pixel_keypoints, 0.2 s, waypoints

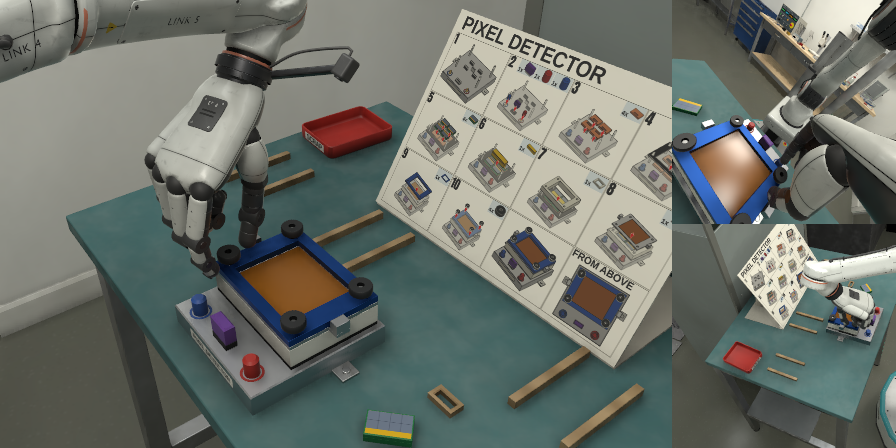R -127 29 840, 2 82 58, -56 49 -67, 26, tips 21 33 177, 21 99 178, 9 62 105, -14 58 93, -30 55 84. Base. Camera 611, -2 -81 -59

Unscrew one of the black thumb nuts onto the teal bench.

R381404500410523498375550501t500500500i500500500m500500500r500500499l500500500 B500500500
